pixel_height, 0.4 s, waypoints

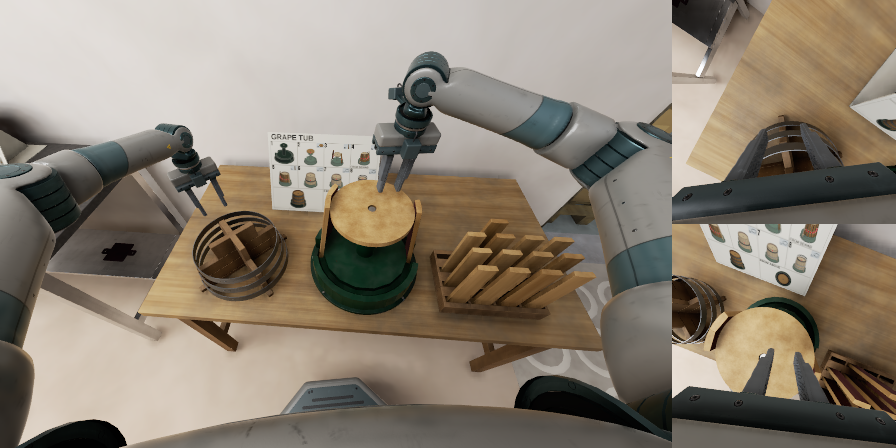R 137 447 475, -7 100 4, 99 7 15, 36. L -419 642 578, 3 100 -4, 79 0 61, 60. Base. Head -5 52. Camera 786, 0 79 62, 100 0 0

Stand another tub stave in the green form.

R447193329502427494500 L213206144 B500500500
